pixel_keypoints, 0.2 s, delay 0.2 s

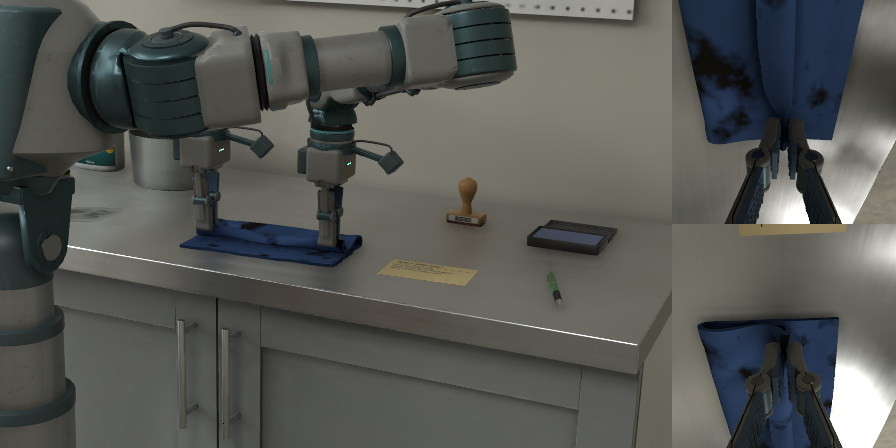R -10 17 1631, -3 96 27, -36 24 -90, 4. L -196 -7 1696, -1 96 27, -35 25 -90, 5. Camera 479, 2 -96 -26

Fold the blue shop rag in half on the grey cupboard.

R493395498493514497488519499 L367376498364496497373489499
